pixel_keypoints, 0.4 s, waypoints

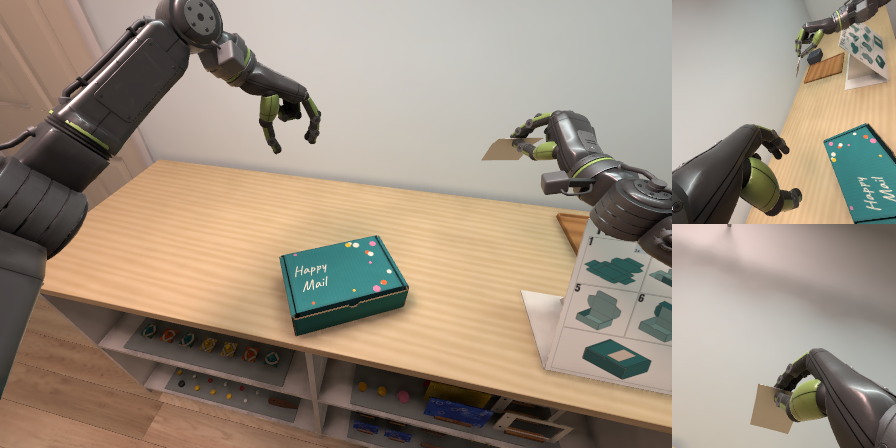R 343 -156 552, -21 -17 96, 15 -98 -14, 0, tips 16 42 123, 23 52 125, 6 54 126, -10 43 56, -22 42 51. L -77 -152 540, 7 72 69, -86 39 -32, 51, tips 15 -14 124, 23 -79 125, 6 -79 125, -10 -40 66, -22 -39 60. Base. Head 0 41. Camera 1448, 0 -75 -66

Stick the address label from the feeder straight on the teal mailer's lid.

R665415535608422515609406514t501509497i498492497m500496498r500499499l501499500 L458334574448432560481418558t500500499i500500500m500500500r500500500l500500499 B500500500 E501500
